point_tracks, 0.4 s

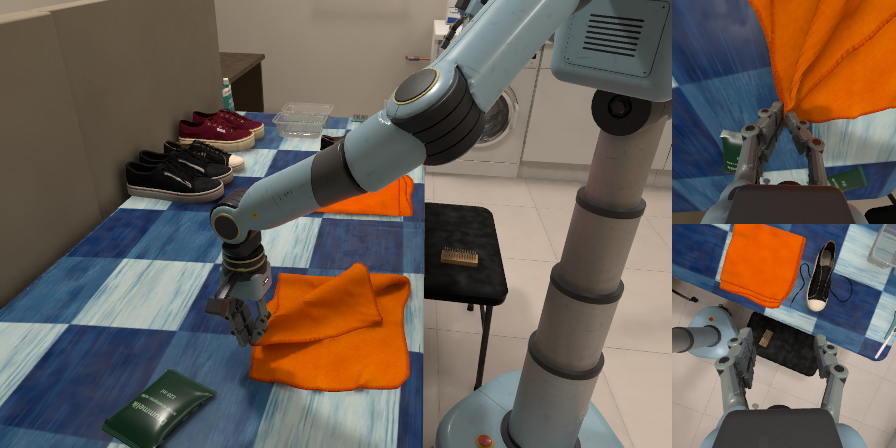R 325 -493 1455, -43 83 36, -27 -50 82, 75. L -142 188 863, 0 87 49, 94 17 -29, 2. Camera 1391, 1 -87 -49
0: (471.9, 7.5, 1.412)
1: (457.6, 52.7, 1.416)
2: (442.2, 45.4, 1.494)
10: (244.9, 276.4, 0.804)
11: (256.8, 336.4, 0.860)
12: (244.9, 333.4, 0.866)

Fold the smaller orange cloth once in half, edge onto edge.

0: (472.0, 7.5, 1.413)
1: (457.7, 52.7, 1.416)
2: (442.3, 45.5, 1.494)
10: (245.1, 278.6, 0.805)
11: (256.3, 338.4, 0.861)
12: (245.3, 335.6, 0.867)
